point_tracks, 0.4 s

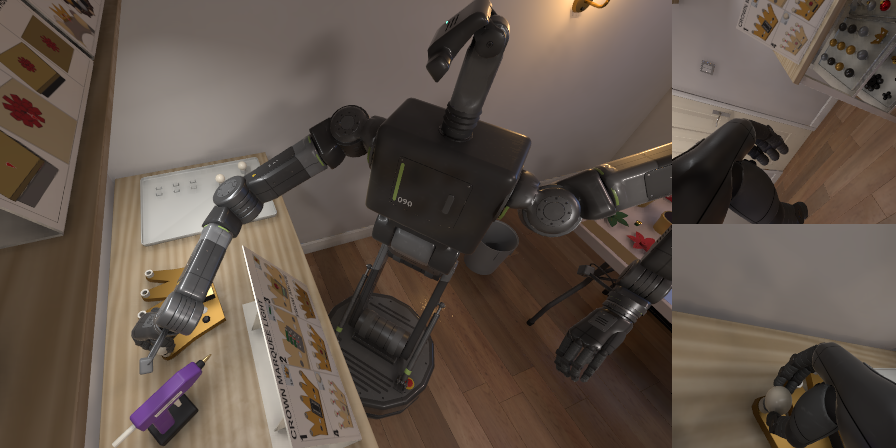R -424 297 821, -5 67 75, -97 -21 12, 27, tips 15 25 124, 24 67 125, 6 67 125, -9 41 58, -21 41 53. L 528 306 745, 0 92 38, 93 -14 33, 60, tips 15 -9 124, 21 -84 125, 4 -84 125, -12 -85 122, -27 -84 111. Base. Camera 896, 5 -65 -75
0: (141.5, 323.3, 0.732)
1: (169.0, 347.7, 0.818)
2: (151.5, 342.9, 0.824)
3: (0.015, 0.025, 0.124)
4: (0.024, 0.067, 0.125)
5: (0.006, 0.067, 0.125)
6: (-0.009, 0.041, 0.058)
7: (-0.021, 0.041, 0.053)
10: (590.5, 317.5, 0.699)
11: (587.0, 357.0, 0.758)
12: (561.6, 366.9, 0.732)
13: (0.015, -0.009, 0.124)
14: (0.021, -0.084, 0.125)
15: (0.004, -0.084, 0.125)
16: (-0.012, -0.085, 0.122)
17: (-0.027, -0.084, 0.111)
base: (0.000, 0.000, 0.000)

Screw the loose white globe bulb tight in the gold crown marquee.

0: (142.0, 324.0, 0.731)
1: (165.2, 348.9, 0.816)
2: (156.3, 341.5, 0.827)
3: (0.017, 0.040, 0.121)
4: (0.023, 0.059, 0.123)
5: (0.006, 0.061, 0.123)
6: (-0.010, 0.041, 0.057)
7: (-0.021, 0.041, 0.052)
10: (590.6, 318.0, 0.698)
11: (587.0, 357.5, 0.758)
12: (561.7, 367.4, 0.731)
14: (0.021, -0.084, 0.126)
16: (-0.012, -0.086, 0.122)
17: (-0.028, -0.087, 0.109)
